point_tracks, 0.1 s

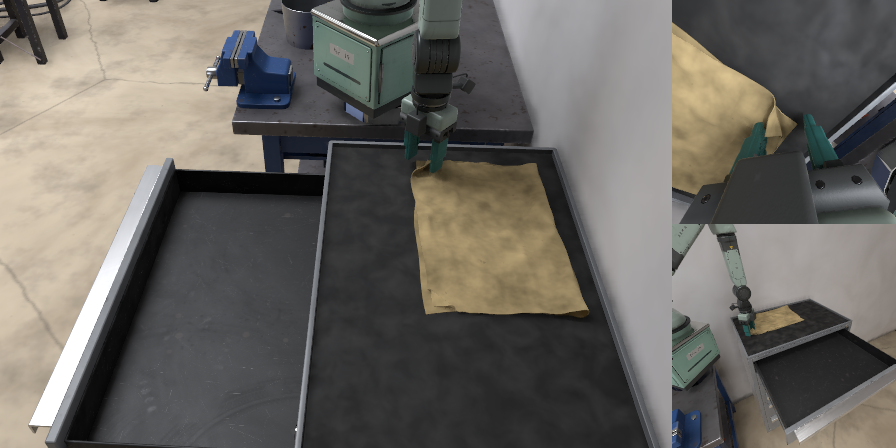R 169 -127 1182, 1 73 68, -71 -48 52, 50. Camera 850, 0 -73 -68
0: (428.7, 103.3, 1.100)
1: (437.1, 164.8, 1.163)
2: (408.5, 149.5, 1.200)

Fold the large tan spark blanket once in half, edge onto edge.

0: (422.0, 98.8, 1.107)
1: (430.7, 160.2, 1.171)
2: (402.5, 145.1, 1.207)
